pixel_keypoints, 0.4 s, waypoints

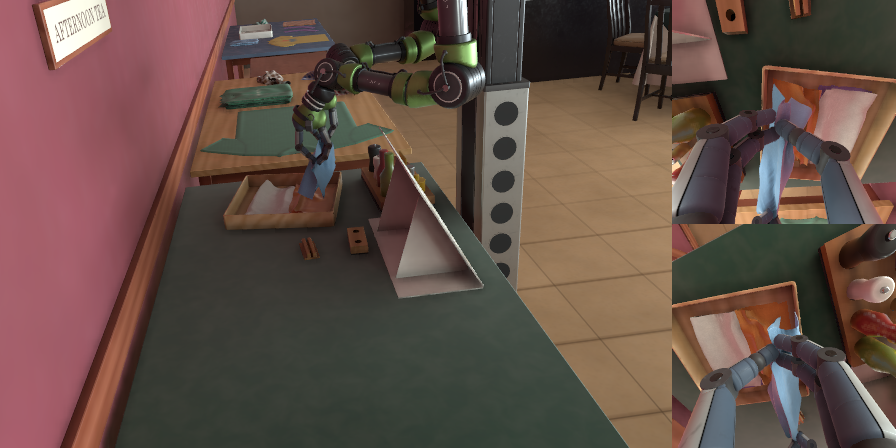R -33 -258 1877, 8 90 43, 98 -1 -18, 0, tips 0 -14 144, 12 -2 144, -12 -3 145. L -61 -176 1709, 8 90 42, -99 4 10, 0, tips 0 -1 143, 12 -16 144, -12 -11 146. Base. Camera 743, -7 -90 -42

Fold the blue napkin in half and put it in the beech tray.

R486326510487384510493384510t500514494i500491495m500489494 L474354510475417510482416510t500486492i500504499m500517493
